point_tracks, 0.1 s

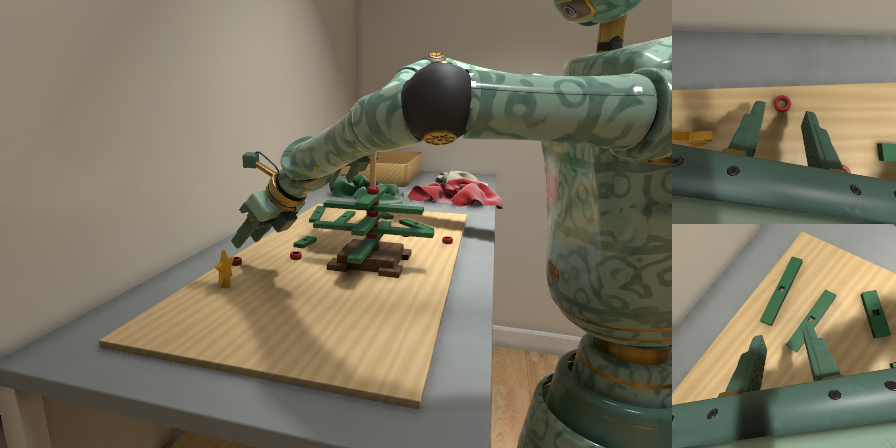R 12 -112 1175, -31 55 77, 88 -14 46, 40. L -167 26 919, -58 60 54, 55 -20 81, 40. Base. Camera 341, 0 -96 -26
0: (357.1, 143.4, 1.083)
1: (329.1, 178.2, 1.162)
2: (350.6, 175.7, 1.189)
10: (279.8, 196.5, 0.853)
11: (257.6, 233.0, 0.943)
12: (235.6, 240.2, 0.894)
base: (0.000, 0.000, 0.000)

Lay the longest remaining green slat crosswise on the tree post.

0: (344.9, 150.2, 1.100)
1: (321.7, 182.9, 1.188)
2: (344.4, 181.1, 1.207)
